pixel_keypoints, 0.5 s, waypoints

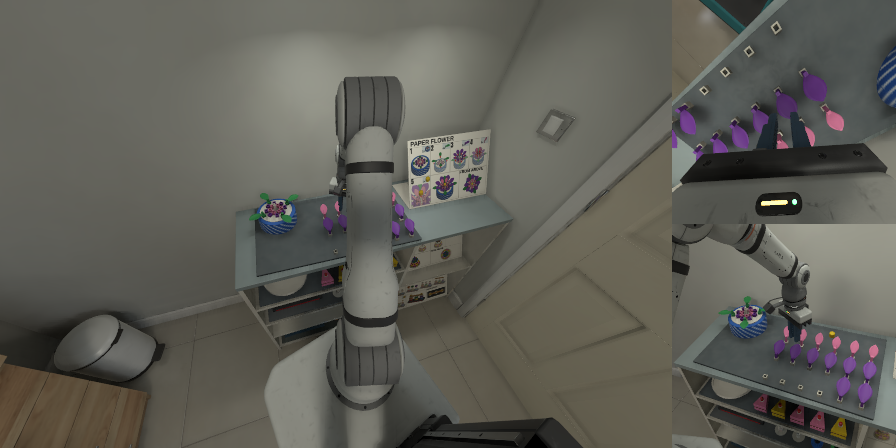R 33 -62 870, -2 70 71, -96 -20 17, 18. Camera 724, 0 -68 -73

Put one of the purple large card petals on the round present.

R558458473557494480548496468
